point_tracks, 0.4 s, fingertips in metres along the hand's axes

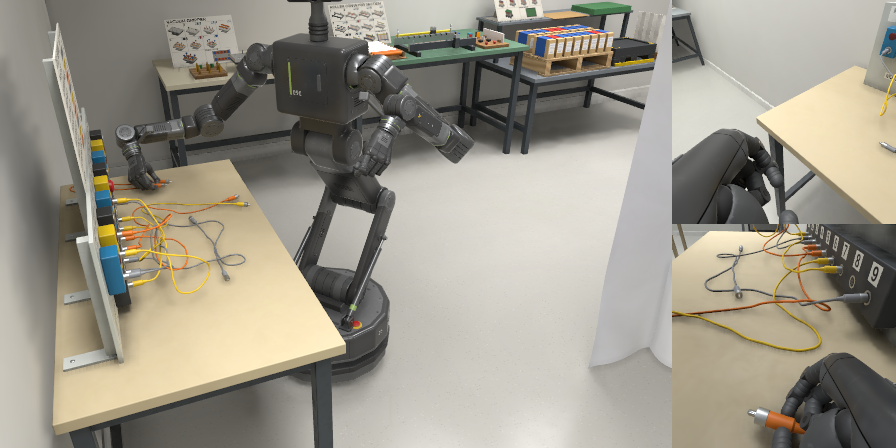R -628 -126 2062, 57 72 39, 0 48 -88, 1, tips 17 34 106, 18 57 108, 7 43 68, -10 40 61, -21 39 54. L 52 -137 1588, -55 73 41, 3 -47 88, 11, tips 17 -28 107, 17 -66 108, 7 -43 74, -10 -41 66, -21 -40 59. Base. Camera 880, -2 -88 -48
0: (133.3, 161.2, 2.015)
1: (158.0, 185.9, 2.071)
2: (156.4, 188.5, 2.052)
3 thumb: (0.017, 0.034, 0.106)
4 index: (0.018, 0.057, 0.108)
5 middle: (0.007, 0.043, 0.068)
6 ring: (-0.010, 0.040, 0.061)
7 little: (-0.021, 0.039, 0.054)
10: (379.8, 137.9, 1.539)
11: (354.1, 170.3, 1.602)
12: (354.0, 174.9, 1.575)
13 thumb: (0.017, -0.028, 0.107)
14 index: (0.017, -0.066, 0.108)
15 middle: (0.007, -0.043, 0.074)
16 ring: (-0.010, -0.041, 0.066)
17 little: (-0.021, -0.040, 0.059)
base: (0.000, 0.000, 0.000)

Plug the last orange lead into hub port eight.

0: (132.7, 148.8, 1.986)
1: (156.1, 176.7, 2.025)
2: (152.8, 179.1, 2.008)
3 thumb: (0.018, 0.042, 0.102)
4 index: (0.020, 0.049, 0.104)
5 middle: (0.007, 0.043, 0.064)
6 ring: (-0.010, 0.041, 0.058)
7 little: (-0.021, 0.040, 0.052)
10: (379.9, 137.8, 1.539)
11: (354.2, 170.3, 1.602)
12: (354.2, 174.9, 1.575)
13 thumb: (0.018, -0.027, 0.106)
16 ring: (-0.010, -0.040, 0.067)
